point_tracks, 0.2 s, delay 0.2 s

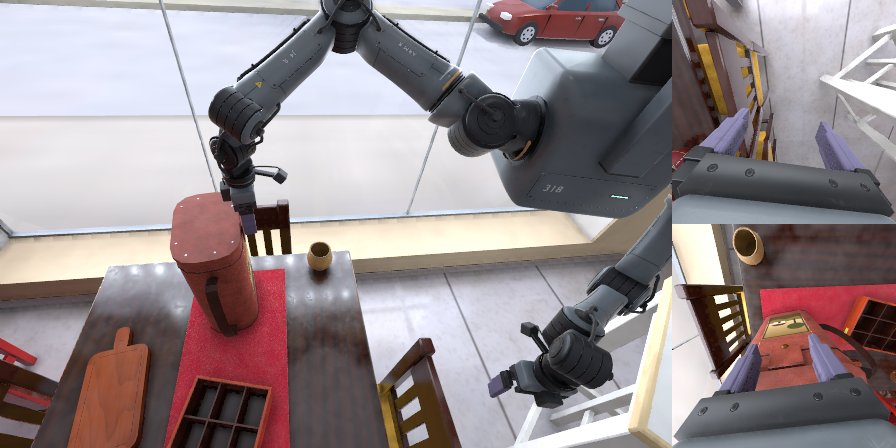R -216 -15 762, -6 67 74, 28 72 -63, 67. L 397 370 673, -7 67 74, 99 13 -3, 94. Base. Camera 1700, 7 -67 -74
0: (239.8, 179.6, 0.674)
1: (246.4, 205.1, 0.790)
2: (249.8, 230.0, 0.735)
10: (547.9, 374.8, 0.584)
11: (542.6, 395.5, 0.671)
12: (490.2, 388.0, 0.674)
base: (0.000, 0.000, 0.000)

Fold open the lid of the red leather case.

0: (235.9, 189.3, 0.691)
1: (242.7, 212.9, 0.807)
2: (245.7, 237.8, 0.752)
10: (547.8, 374.8, 0.584)
11: (542.5, 395.5, 0.671)
12: (490.1, 388.0, 0.674)
